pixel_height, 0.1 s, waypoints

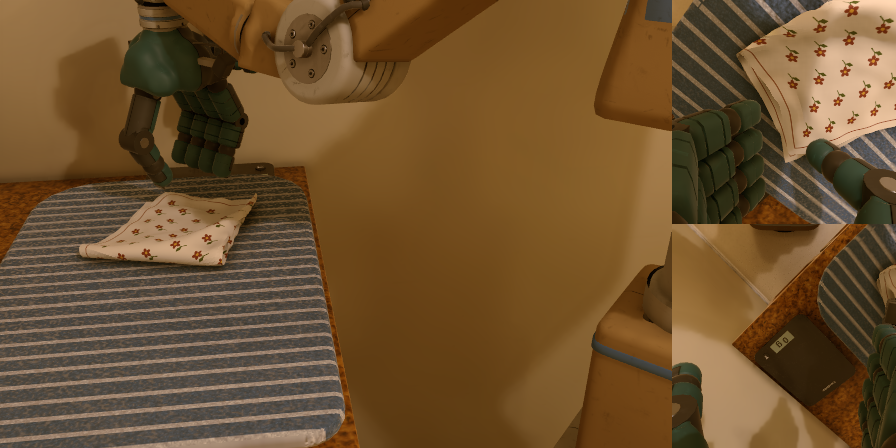R -94 248 1072, 0 100 0, -62 0 -78, 156, tips 0 -96 181, 43 93 184, 14 93 184, -14 93 184, -43 93 184. L -213 373 905, 1 100 -1, -63 -1 -78, 41, tips 0 36 180, 43 -32 183, 14 -32 183, -14 -32 183, -43 -32 183. Camera 515, -1 46 89, 100 1 0

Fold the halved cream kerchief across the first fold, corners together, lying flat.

R274037266500500500500 L170165132499436502497t500498500i500500500m500500500r500500500l500500500
